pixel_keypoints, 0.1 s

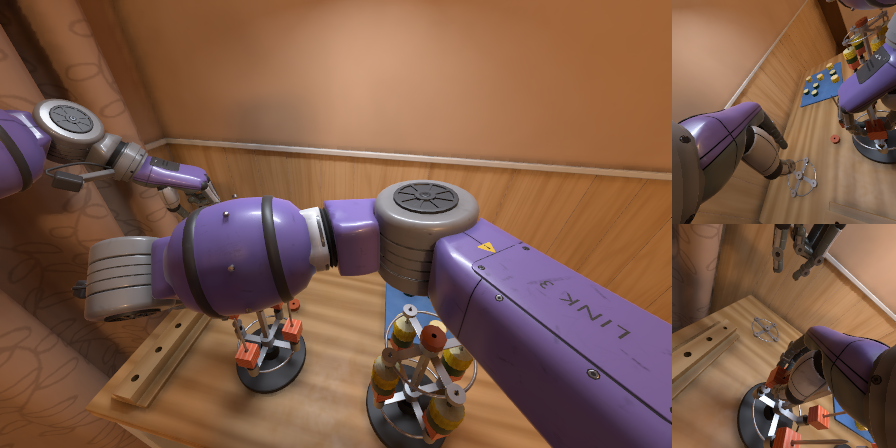R -192 145 444, 2 80 60, 17 -60 78, 23, tips 15 28 124, 23 66 125, 6 66 125, -10 43 56. L -261 -9 491, 10 74 67, -92 32 -22, 10, tips 15 -29 124, 15 -65 125, 7 -43 74, -10 -40 66. Base. Camera 533, 0 -82 -57

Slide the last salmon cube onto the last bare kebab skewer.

R373551508390631521399611494t501509498i500495500m500496498r500500500 L337412500360496499379487501t500501501i500500500m500500500r500500499 B500500500
